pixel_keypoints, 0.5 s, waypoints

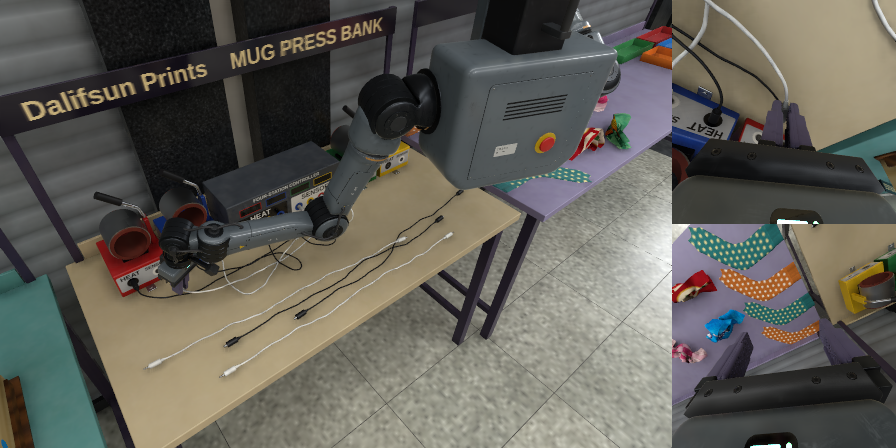R 550 -648 1381, 0 75 66, -95 19 -22, 94. L -410 164 1111, -24 65 72, -43 60 -68, 10. Base. Camera 1730, 0 -75 -66

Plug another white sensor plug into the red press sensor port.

R676146500 L329553508331592518338586509 B500500500
